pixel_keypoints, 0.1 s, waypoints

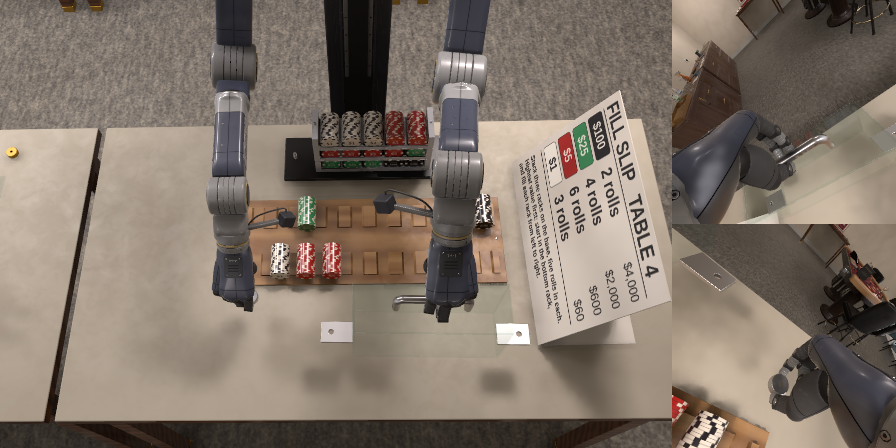R -169 142 1296, 3 43 90, -1 90 -43, 14, tips 15 26 124, 16 65 125, 7 45 63, -10 43 56, -22 42 51. L 158 122 1070, 3 43 90, 3 -90 43, 7, tips 15 -36 124, 23 -58 126, 5 -58 125, -10 -43 56, -22 -42 51. Base. Camera 1303, -3 -43 -90

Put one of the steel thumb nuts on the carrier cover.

R401554487411582486411596490t501513496i501487496m500500500r501499501l501499500 L600526494592561493591579496t504467483i497520491m500516490r500500500l501502501 B500500500
